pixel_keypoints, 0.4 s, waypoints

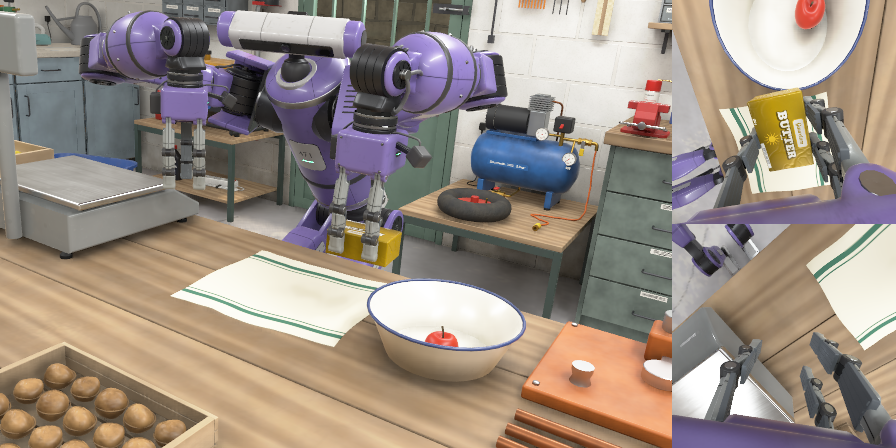R -284 -94 1230, -7 95 31, 16 32 -93, 65. L 41 19 992, -8 94 32, -42 26 -87, 61. Camera 1264, 7 -95 -31

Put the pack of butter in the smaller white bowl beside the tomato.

R349329500 L621451432609586433611559434
